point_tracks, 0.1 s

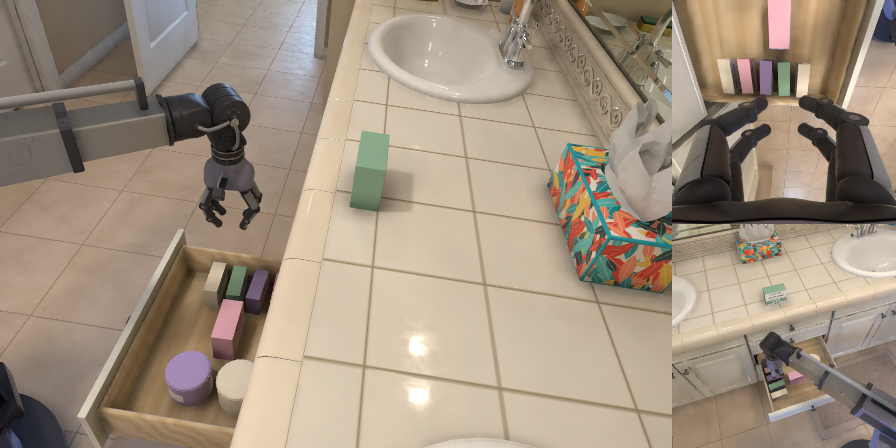R -213 -15 982, -10 73 68, -99 -10 -3, 34, tips 18 -25 147, 18 25 147, -18 25 147, -18 -25 147. Camera 930, 10 -73 -67
0: (228.2, 168.4, 0.900)
1: (244.5, 216.9, 0.982)
2: (218.4, 214.3, 0.981)
3: (0.018, -0.025, 0.147)
4: (0.018, 0.025, 0.147)
5: (-0.018, 0.025, 0.147)
6: (-0.018, -0.025, 0.147)

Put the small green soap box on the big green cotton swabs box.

0: (228.9, 180.6, 0.920)
1: (245.1, 227.1, 1.002)
2: (219.1, 224.5, 1.000)
5: (-0.018, 0.025, 0.146)
6: (-0.018, -0.025, 0.146)
